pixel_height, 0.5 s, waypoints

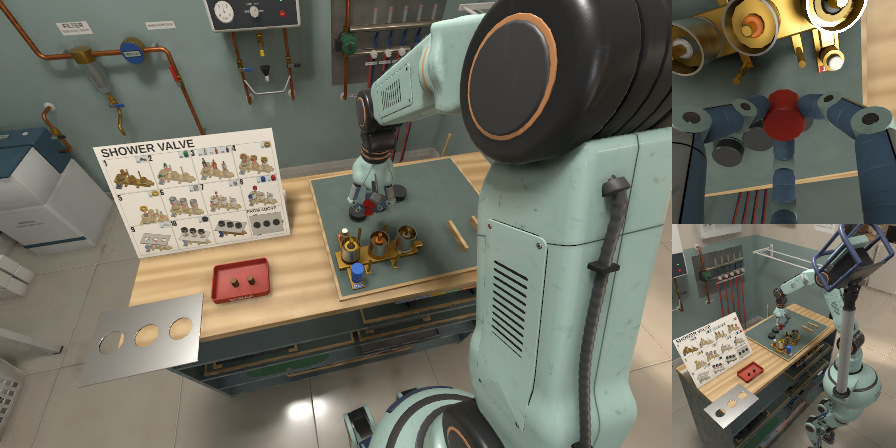R 83 515 470, 1 100 -1, -85 1 53, 25, tips 0 -21 146, 18 10 146, -18 10 146. Base. Head -17 52. Camera 669, 0 78 62, 100 0 0

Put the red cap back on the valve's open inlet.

R344222104500500501485t500512495i484491491m515491492 B500500500
